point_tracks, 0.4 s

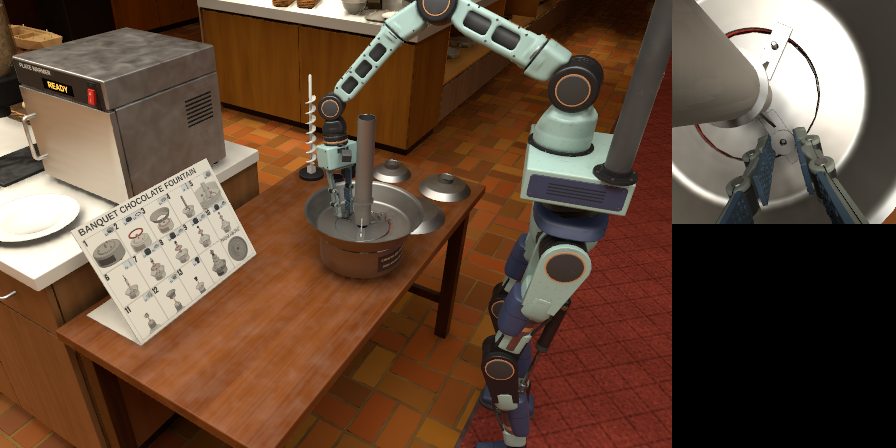R 20 -45 1510, 11 92 37, -83 28 -47, 24. Base. Camera 923, 1 -84 -54
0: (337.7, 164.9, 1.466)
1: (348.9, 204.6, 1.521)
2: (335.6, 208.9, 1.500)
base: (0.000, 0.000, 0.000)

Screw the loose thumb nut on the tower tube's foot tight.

0: (340.8, 164.4, 1.469)
1: (349.0, 205.8, 1.515)
2: (336.7, 207.6, 1.506)
